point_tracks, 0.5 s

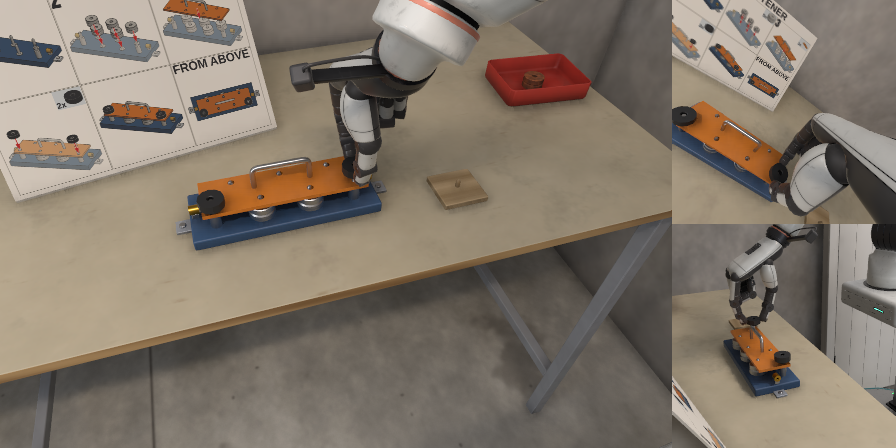R 27 -88 673, 1 69 72, -27 -69 67, 16, tips 21 39 176, 22 91 178, 9 64 89, -15 60 80, -31 59 73. Camera 507, 0 -70 -72
0: (357.0, 79.9, 0.587)
1: (358.6, 167.3, 0.661)
2: (350.8, 151.2, 0.685)
3: (0.021, 0.039, 0.176)
4: (0.022, 0.091, 0.178)
5: (0.009, 0.064, 0.089)
6: (-0.015, 0.060, 0.080)
7: (-0.031, 0.059, 0.073)

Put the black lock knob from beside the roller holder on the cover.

0: (356.2, 82.3, 0.589)
1: (356.3, 165.6, 0.668)
2: (351.7, 156.2, 0.683)
3: (0.022, 0.049, 0.174)
4: (0.023, 0.083, 0.176)
5: (0.009, 0.063, 0.090)
6: (-0.015, 0.060, 0.079)
7: (-0.030, 0.059, 0.073)
